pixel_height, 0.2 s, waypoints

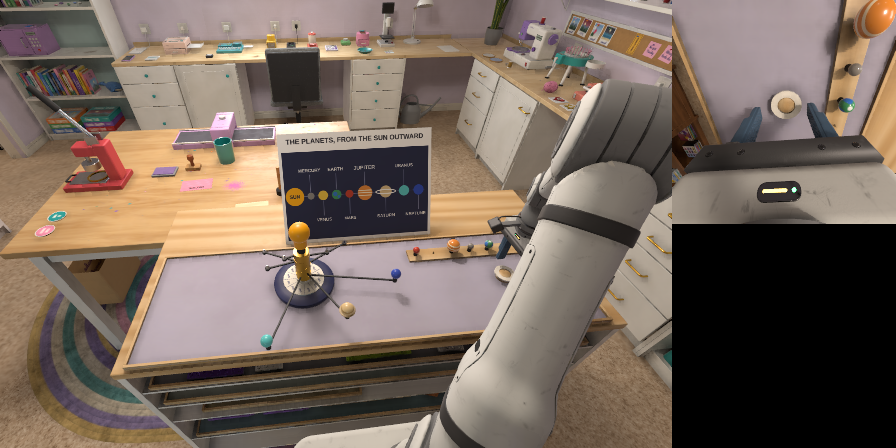R 426 603 507, 0 100 0, -17 0 99, 65. Base. Camera 658, 0 67 74, 100 0 0

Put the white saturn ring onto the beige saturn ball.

R507268044500500500494 B500500500
